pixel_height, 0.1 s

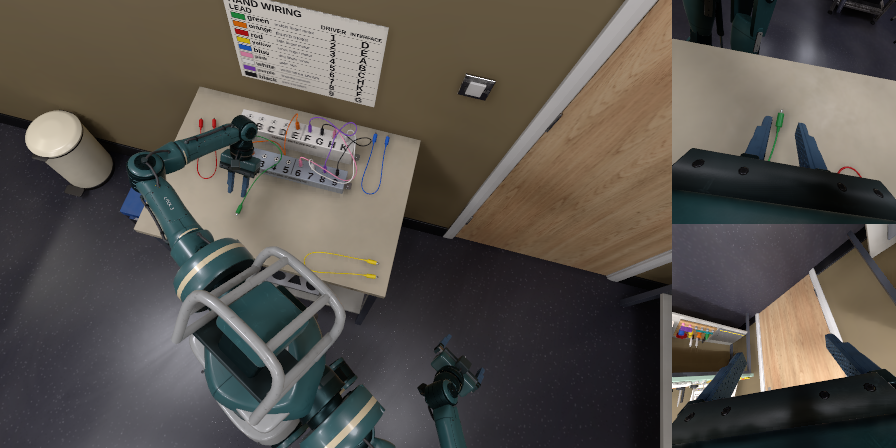R 387 1245 91, 52 71 48, -68 0 73, 110. L -270 1250 582, -19 80 -57, -94 0 33, 33. Base. Camera 1344, 3 93 35, 100 -3 0

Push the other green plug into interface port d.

L237195073486494505500 B500500500
